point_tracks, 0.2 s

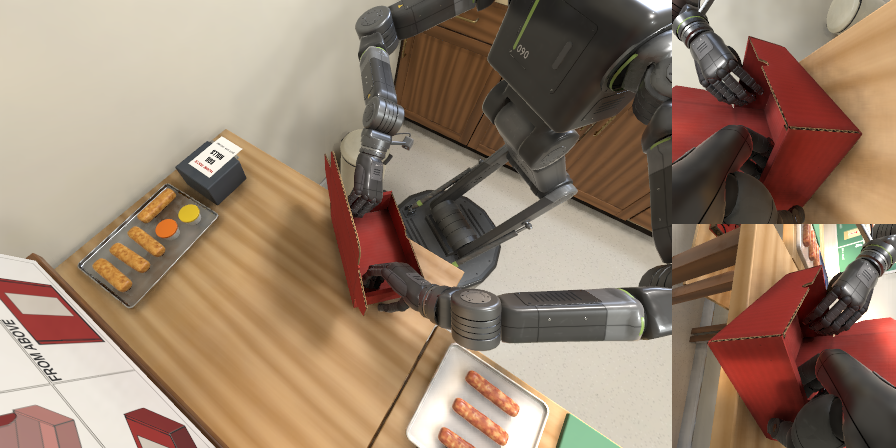R 36 -37 753, -55 55 63, 28 83 -48, 4, tips 15 35 124, 24 53 125, 4 54 124, -13 53 121, -27 53 109. L 92 150 651, -54 50 68, 23 86 -45, 32, tips 15 -23 124, 21 -70 125, 4 -70 125, -13 -71 121, -27 -73 109. Base. Camera 1539, -1 -48 -88
0: (381.7, 176.0, 0.677)
1: (348.4, 203.8, 0.759)
2: (351.4, 211.7, 0.747)
3: (0.015, 0.035, 0.124)
4: (0.024, 0.053, 0.125)
5: (0.004, 0.054, 0.124)
6: (-0.013, 0.053, 0.121)
7: (-0.027, 0.053, 0.109)
10: (420.0, 271.9, 0.570)
11: (382.2, 306.3, 0.639)
12: (375.1, 282.3, 0.663)
13: (0.015, -0.023, 0.124)
14: (0.021, -0.070, 0.125)
15: (0.004, -0.070, 0.125)
16: (-0.013, -0.071, 0.121)
17: (-0.027, -0.073, 0.109)
base: (0.000, 0.000, 0.000)

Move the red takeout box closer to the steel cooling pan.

0: (381.6, 176.1, 0.678)
1: (348.7, 204.6, 0.758)
2: (351.2, 211.2, 0.749)
3: (0.014, 0.061, 0.113)
4: (0.020, 0.037, 0.117)
5: (0.004, 0.049, 0.122)
6: (-0.012, 0.051, 0.120)
7: (-0.026, 0.051, 0.108)
10: (419.9, 272.1, 0.570)
11: (381.9, 306.1, 0.639)
12: (375.0, 282.8, 0.662)
13: (0.015, -0.025, 0.124)
14: (0.021, -0.068, 0.125)
15: (0.004, -0.068, 0.125)
16: (-0.013, -0.069, 0.121)
17: (-0.027, -0.071, 0.109)
